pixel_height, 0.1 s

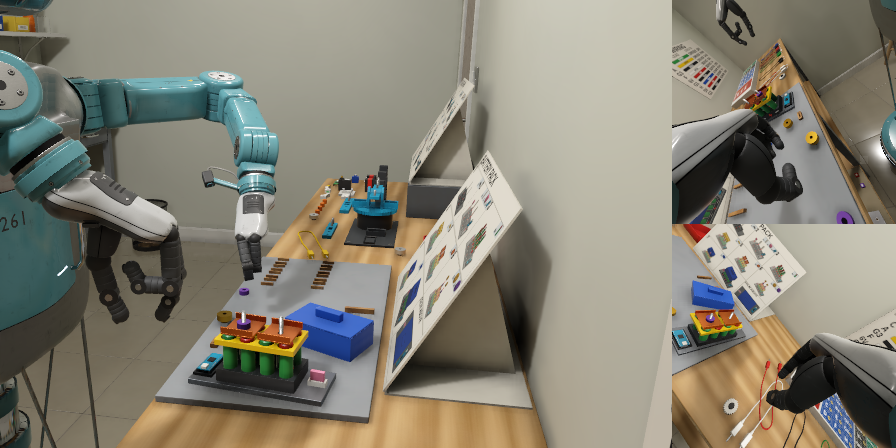R -181 244 528, 0 100 0, 100 0 9, 12, tips 15 28 125, 15 66 125, 6 44 74. L -136 370 931, 0 100 0, -13 0 99, 15, tips 17 -26 106, 17 -68 108, 6 -43 74. Camera 442, 1 28 96, 100 -2 0

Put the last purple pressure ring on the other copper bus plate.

R140307197500500500499t500500500i500500500m500500500 L249274056501520500501t500500500i500500500m500500500
